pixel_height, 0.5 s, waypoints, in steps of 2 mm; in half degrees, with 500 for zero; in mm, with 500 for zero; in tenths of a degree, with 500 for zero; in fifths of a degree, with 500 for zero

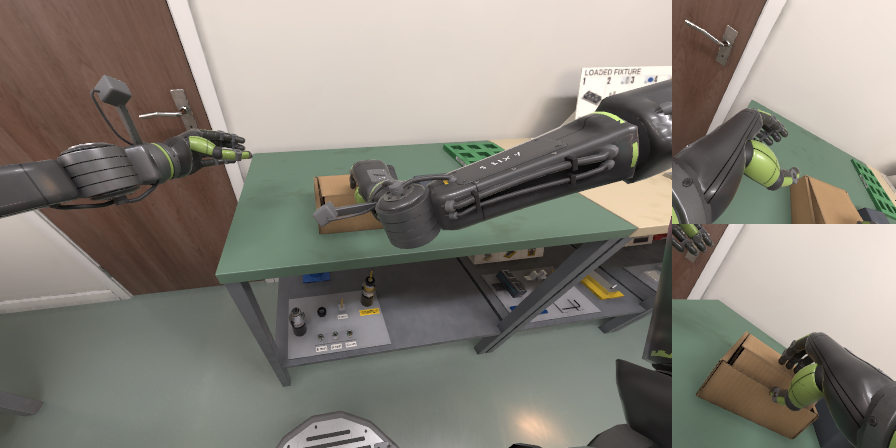R 48 277 410, -8 82 57, -11 -57 81, 37, tips 15 21 124, 21 73 125, 4 73 125, -13 71 122, -27 70 109. L -198 192 458, 84 29 46, 48 0 -88, 51, tips 15 -14 124, 21 -80 125, 4 -80 125, -12 -80 121, -27 -82 109. Base. Head -8 41. Camera 1232, 0 66 75, 100 0 0

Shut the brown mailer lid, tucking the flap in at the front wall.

R358208466481500497519t501489500i500511500m500512500r500514500l500514500 L241147521500501500499t500500500i500500500m500500500r500500500l501500500 B500500500 E502500
